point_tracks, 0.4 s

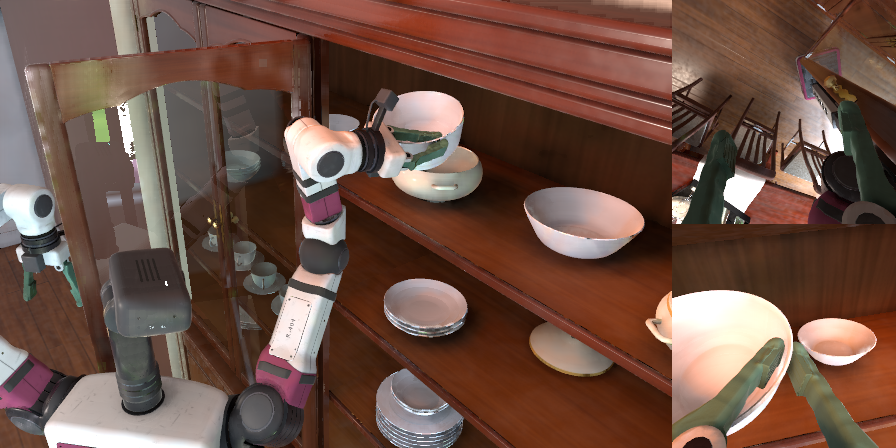R 163 -130 970, 88 -13 46, 40 72 -57, 3. L -567 145 1203, 0 88 48, 99 8 -14, 100. Camera 851, 1 -88 -48
0: (372.5, 148.9, 0.915)
1: (431.6, 138.7, 0.976)
2: (438.6, 147.6, 0.963)
10: (41.0, 243.9, 1.146)
11: (82.4, 297.7, 1.195)
12: (27.8, 292.0, 1.212)

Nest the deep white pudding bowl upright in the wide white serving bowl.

0: (416.4, 166.4, 0.924)
1: (484.2, 160.4, 0.960)
2: (488.7, 168.9, 0.947)
10: (41.1, 244.0, 1.145)
11: (82.5, 297.9, 1.195)
12: (27.7, 292.1, 1.211)
